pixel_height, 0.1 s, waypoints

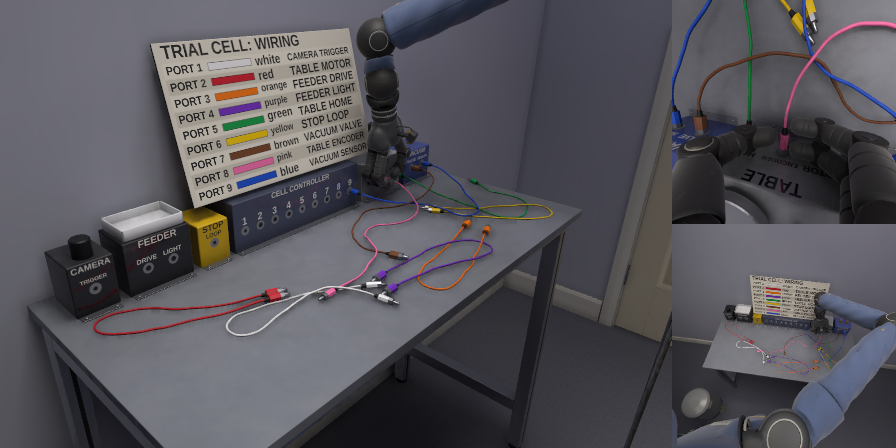R 141 459 1284, 14 97 20, -64 25 -73, 14, tips 0 -19 160, 15 16 160, -15 17 160. Camera 505, 0 41 91, 100 0 0

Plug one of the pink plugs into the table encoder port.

R390178051500500500509t500497499i500505500m500505500
